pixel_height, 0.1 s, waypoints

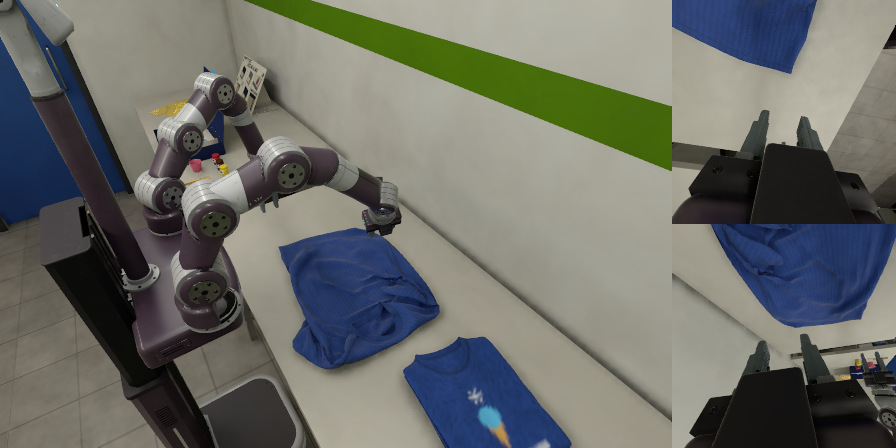R 91 725 872, 3 85 52, -97 15 -19, 46. L -290 855 1187, 0 100 0, -86 0 -51, 42. Base. Camera 1034, -3 63 78, 100 5 0

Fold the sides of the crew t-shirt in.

R373251286488489500500 L271209167500498499500 B500501500
